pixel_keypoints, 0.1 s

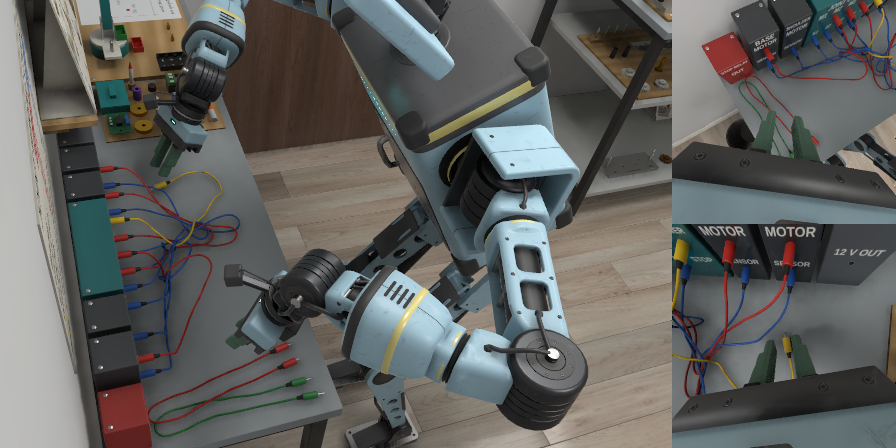R -361 -119 1503, -50 78 37, -62 -62 48, 23. L -147 166 1112, -56 43 71, 37 -63 68, 23. Base. Camera 1110, 13 -68 -72

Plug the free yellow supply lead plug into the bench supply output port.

R350342502 B500500500
